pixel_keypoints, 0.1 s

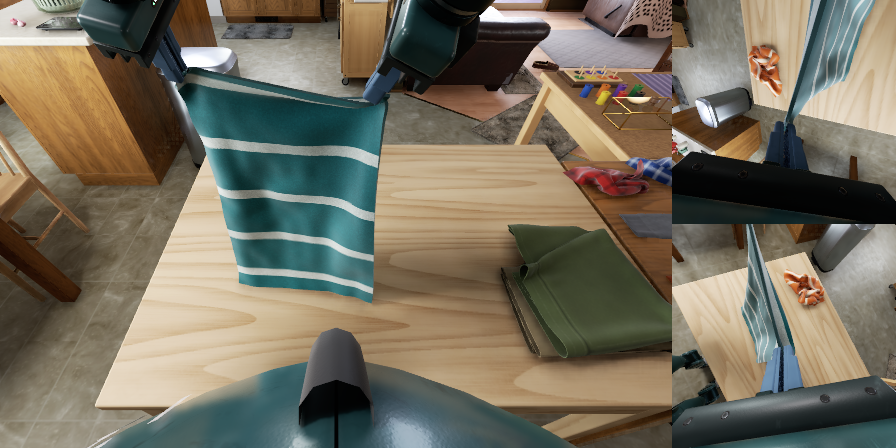R 46 -156 369, -33 24 91, 26 -91 33, 3. L -207 -199 413, -9 23 97, -23 94 -24, 3. Base. Head 0 48. Camera 1420, 0 -67 -74

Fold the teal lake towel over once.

R598126499533272504535253497 L267119439320263455326235458 E500500
